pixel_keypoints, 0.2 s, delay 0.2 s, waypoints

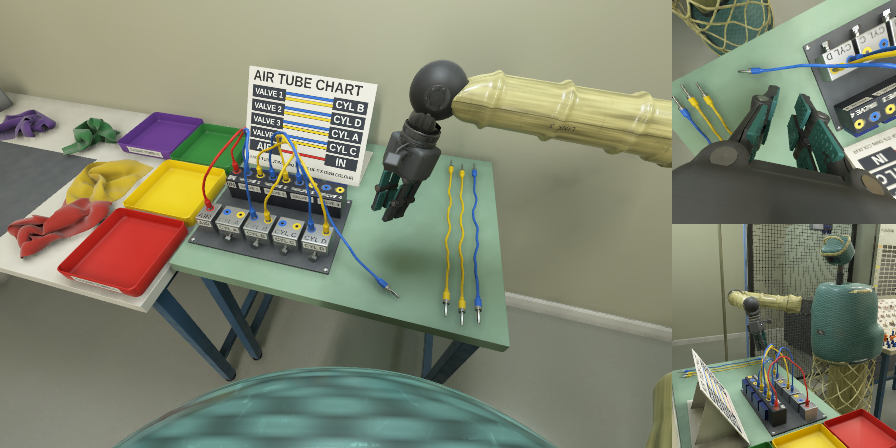R 108 -36 628, -22 74 64, -54 -64 55, 24. Camera 1445, 0 -65 -76

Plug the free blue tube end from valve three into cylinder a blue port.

R573412507564501492544487478
